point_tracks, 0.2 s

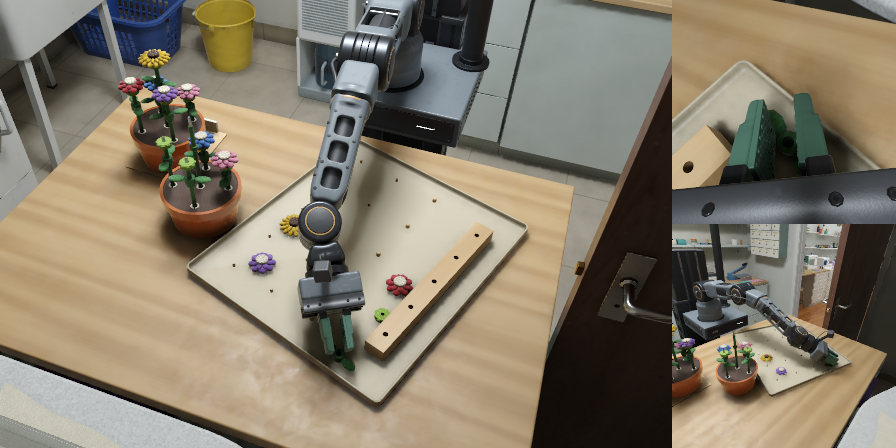R 4 183 1016, 16 94 -29, -98 12 -15, 18. Base. Camera 898, 2 -70 -71
0: (325.2, 267.3, 1.051)
1: (350.0, 341.2, 1.019)
2: (325.2, 345.0, 1.014)
base: (0.000, 0.000, 0.000)

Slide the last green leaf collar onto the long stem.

0: (325.2, 270.5, 1.056)
1: (344.0, 345.0, 1.023)
2: (331.2, 347.0, 1.020)
